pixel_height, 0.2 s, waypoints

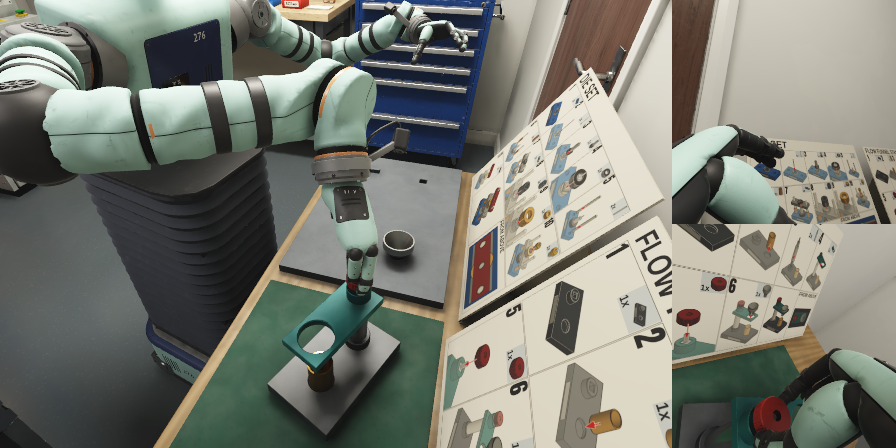R 23 342 318, 1 100 1, 11 1 -99, 14, tips 13 21 104, 13 58 105, 6 37 53. L 209 241 857, -20 39 -90, -83 42 37, 81, tips 13 10 103, 18 -89 104, 3 -89 105. Camera 492, -1 63 77, 100 1 0

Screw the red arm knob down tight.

R358275150498522501486t501510498i502491498m500500500 L436052251
